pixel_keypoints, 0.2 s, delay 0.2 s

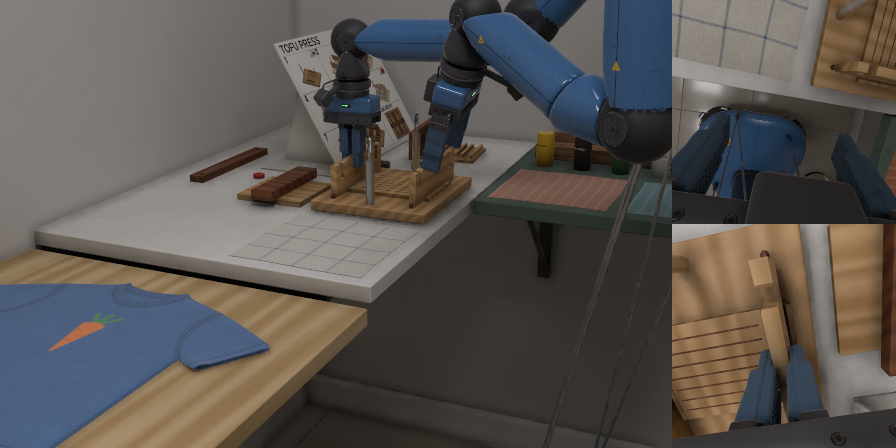R 32 -120 1729, 2 95 31, -90 -12 43, 12. L 168 -115 1453, -15 83 54, 43 -44 79, 94. Base. Camera 506, -1 -95 -32

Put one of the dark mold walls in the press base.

R516307500528403498505399501 L623286499 B500500500
